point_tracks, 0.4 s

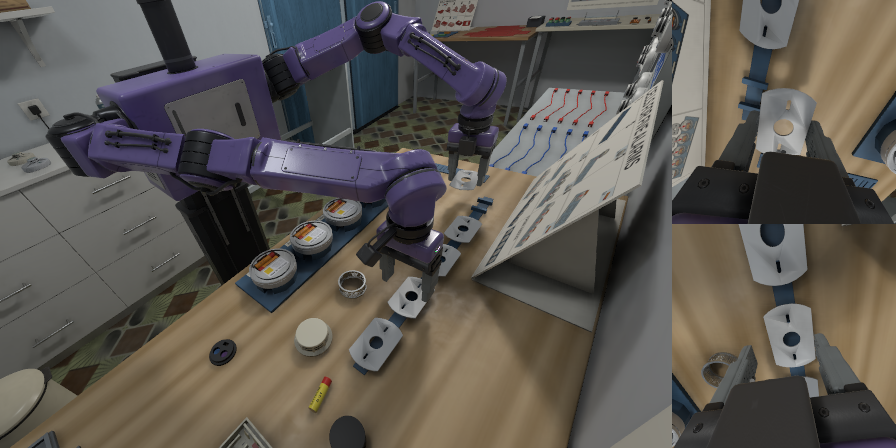R 129 105 544, 12 77 62, 76 33 -56, 70. L 320 -116 737, 14 77 62, -81 -27 52, 57. Base. Camera 485, -13 -77 -62
0: (408.1, 230.7, 0.469)
1: (385.2, 270.4, 0.569)
2: (429.5, 292.4, 0.518)
10: (472.5, 128.4, 0.663)
11: (449.5, 172.9, 0.757)
12: (482.0, 178.8, 0.717)
base: (0.000, 0.000, 0.000)

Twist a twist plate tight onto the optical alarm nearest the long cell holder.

0: (408.0, 230.9, 0.470)
1: (385.1, 270.6, 0.570)
2: (429.4, 292.5, 0.519)
10: (429.7, 116.7, 0.716)
11: (413.4, 160.9, 0.804)
12: (440.0, 162.8, 0.779)
